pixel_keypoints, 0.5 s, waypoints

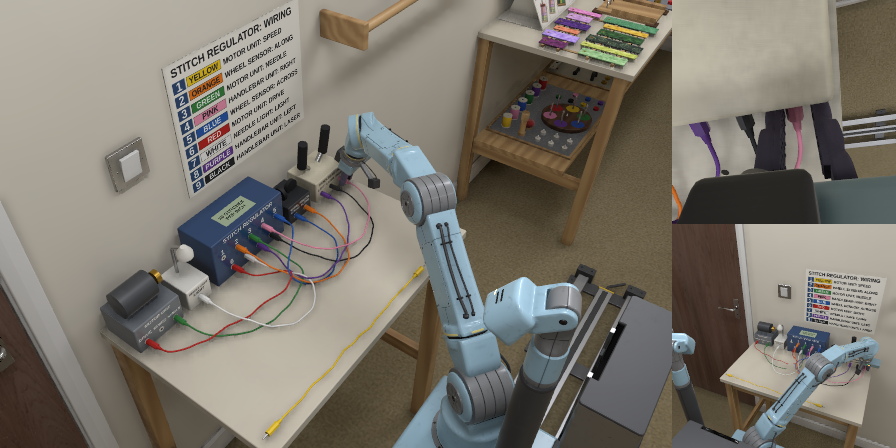R 21 -120 1704, -24 58 77, 59 -54 60, 20. Base. Camera 1939, -1 -74 -67

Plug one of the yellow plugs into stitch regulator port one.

R527376474510427477519416476 B500500500
